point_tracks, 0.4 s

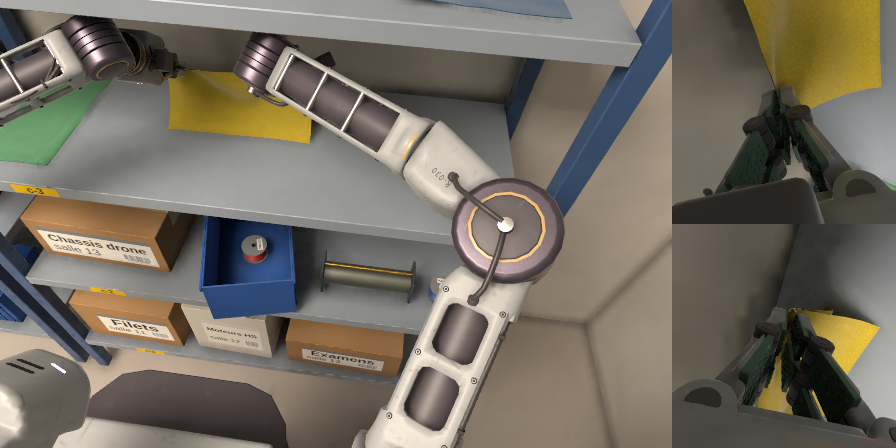R -75 -273 874, 10 -20 97, -10 97 21, 7. L -317 -301 886, 9 -20 97, -11 97 21, 3. Camera 1032, 3 -62 -78
0: (282.3, 70.9, 0.757)
1: (296.1, 70.9, 0.871)
2: (294.9, 86.0, 0.877)
10: (137.3, 56.8, 0.770)
11: (169.1, 72.2, 0.889)
12: (169.5, 59.8, 0.884)

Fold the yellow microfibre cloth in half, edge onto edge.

0: (281.6, 62.7, 0.752)
1: (296.1, 56.0, 0.861)
2: (295.4, 69.5, 0.869)
10: (137.0, 49.7, 0.766)
11: (169.3, 58.1, 0.883)
12: (168.9, 43.9, 0.874)
